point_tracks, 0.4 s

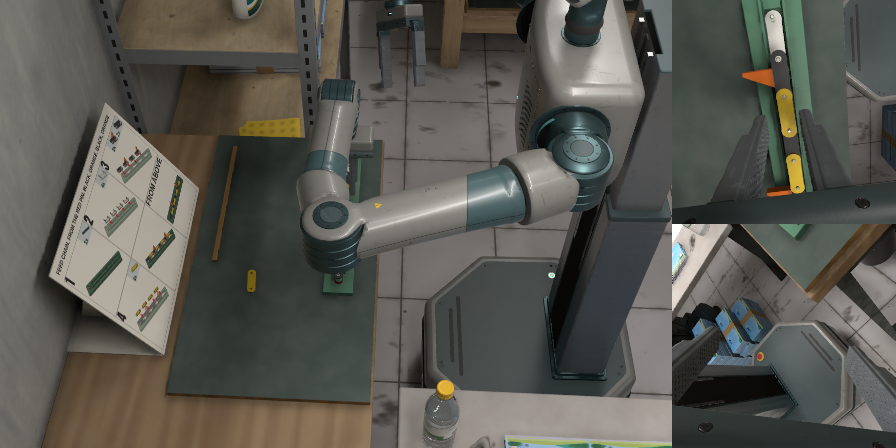R 152 -323 2004, 7 99 16, -46 -11 88, 128. L 14 -77 1859, 3 61 79, 100 3 -6, 32. Base. Camera 1496, -3 -61 -79
0: (398.8, 26.9, 1.985)
1: (419.6, 79.7, 1.939)
2: (385.0, 81.8, 2.069)
10: (339.9, 147.7, 1.764)
11: (353.8, 186.8, 1.857)
12: (329.2, 186.2, 1.860)
base: (0.000, 0.000, 0.000)

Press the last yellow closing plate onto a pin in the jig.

0: (398.8, 27.0, 1.985)
1: (419.6, 79.8, 1.939)
2: (385.0, 81.8, 2.069)
10: (311.1, 166.2, 1.722)
11: (326.8, 205.1, 1.816)
12: (301.6, 204.8, 1.818)
